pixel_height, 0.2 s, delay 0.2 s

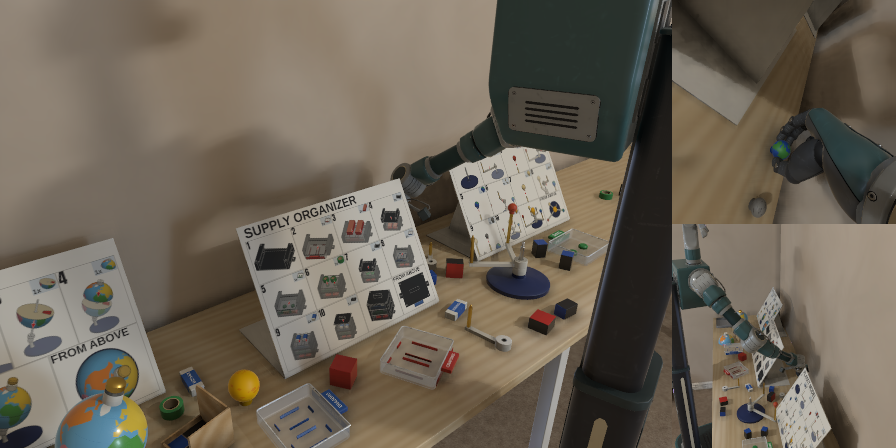R 68 684 1245, -14 95 28, -85 3 -52, 23, tips 15 29 123, 24 67 125, 6 67 124, -10 40 63, -21 39 57. Base. Camera 709, -1 44 90, 100 2 0

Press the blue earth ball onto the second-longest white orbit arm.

R365248028500500500485t501514496i499490498m500491498r500500496l500500497 B500500500
